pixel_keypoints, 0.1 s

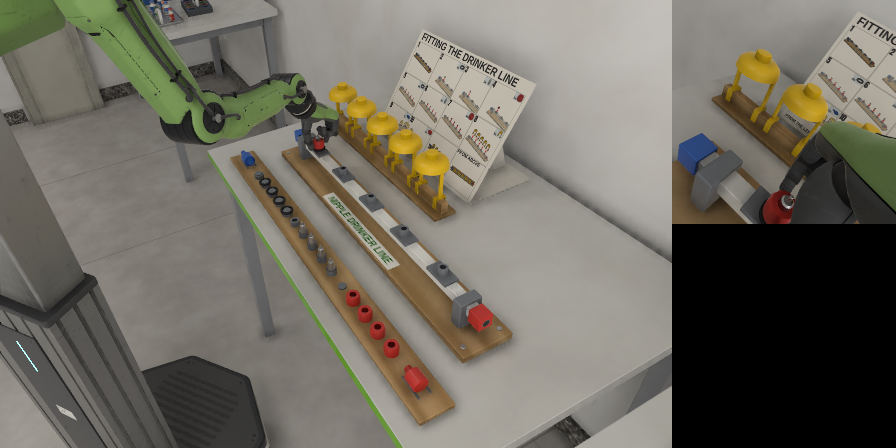R -43 -207 1346, -2 71 70, 74 -46 49, 19, tips 15 23 124, 15 71 125, 7 43 74, -10 41 66. Base. Camera 786, -7 -77 -63

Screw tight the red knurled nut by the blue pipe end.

R479311505478379500486371499t500500500i500499500m500500500r500500500 B500500500
